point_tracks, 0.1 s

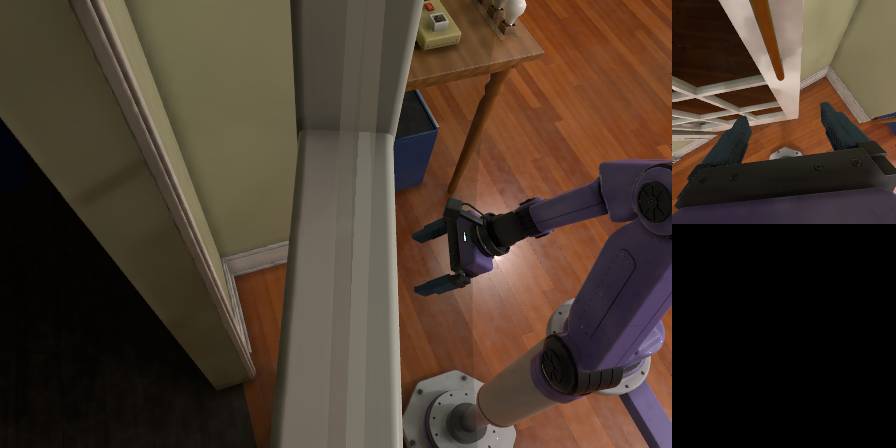R 154 68 867, -66 36 66, 4 -86 51, 94. Camera 1770, 4 -51 -86
0: (480.0, 238.6, 0.787)
1: (423.8, 291.7, 0.838)
2: (420.5, 233.5, 0.896)

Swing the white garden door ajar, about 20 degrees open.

0: (483.6, 239.3, 0.787)
1: (427.3, 292.5, 0.838)
2: (423.7, 234.2, 0.895)
